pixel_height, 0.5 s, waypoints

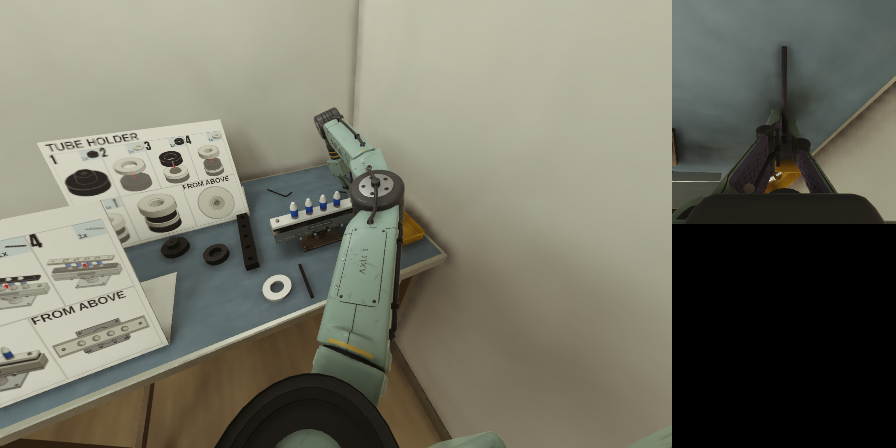R 65 459 651, 35 93 -10, 64 -16 76, 4. Base. Head -16 43. Camera 493, 0 68 73, 100 0 0

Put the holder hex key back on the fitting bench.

R353194029500500500496 B500500500
